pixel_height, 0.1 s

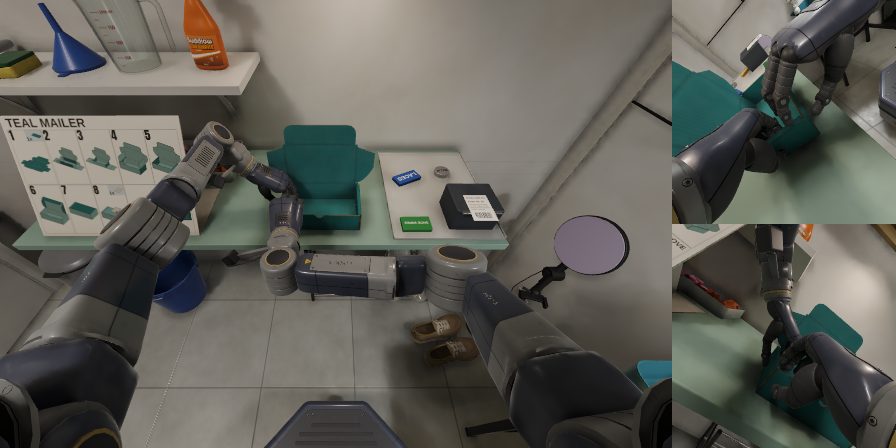R -136 505 469, -7 77 63, -8 -63 77, 32, tips 15 24 125, 21 73 126, 4 69 125, -12 69 122, -27 71 109. L -157 533 532, 8 100 0, -100 8 5, 3, tips 7 -47 121, 21 -66 124, 5 -65 125, -12 -65 121, -27 -66 109. Base. Head 0 49. Camera 561, 0 75 66, 100 0 0

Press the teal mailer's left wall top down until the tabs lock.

R284218046497500499485t499501500i500491499m500500500r500500500l500499501 L280210014498500501497t510478489i499511497m500507498r500504500l500501500 B500500500
